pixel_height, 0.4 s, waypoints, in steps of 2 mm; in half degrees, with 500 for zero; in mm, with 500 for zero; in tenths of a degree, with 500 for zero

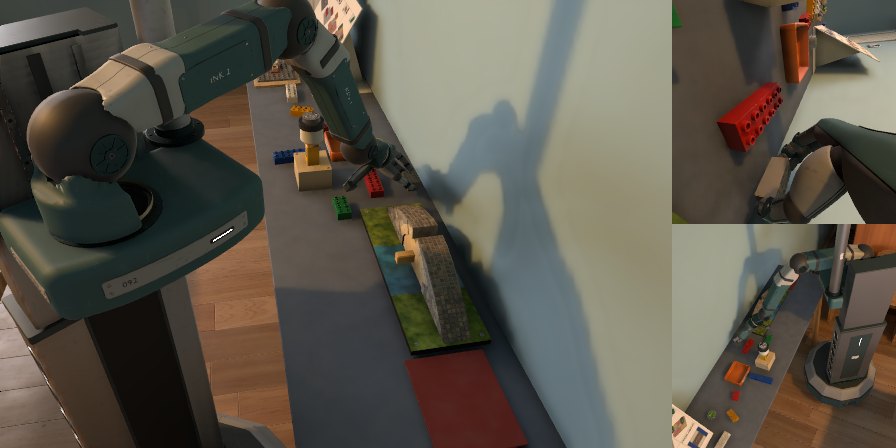R 176 730 1101, 70 71 5, -6 0 100, 46, tips 15 15 124, 21 74 126, 4 76 125. Base. Camera 1565, 0 62 78, 100 -1 0

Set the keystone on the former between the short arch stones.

R411153457500502500485t501520497i499485497m500493499
